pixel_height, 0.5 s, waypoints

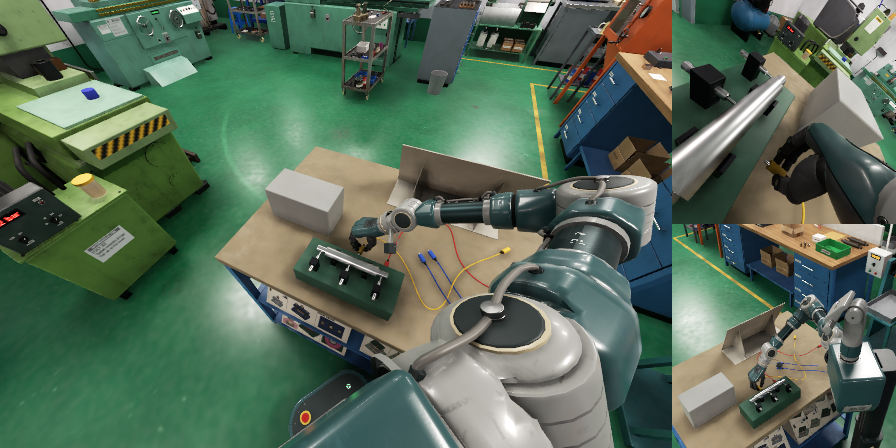R 81 638 396, -1 100 -2, -93 -1 38, 10, tips 14 31 124, 24 56 125, 6 54 125, -10 43 56, -22 42 51. Base. Head -30 52. Camera 686, 0 79 61, 100 0 0

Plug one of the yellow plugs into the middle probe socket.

R358247049501499499490t501515496i498492497m500493497r500500500l501500500 B499500500 E501500
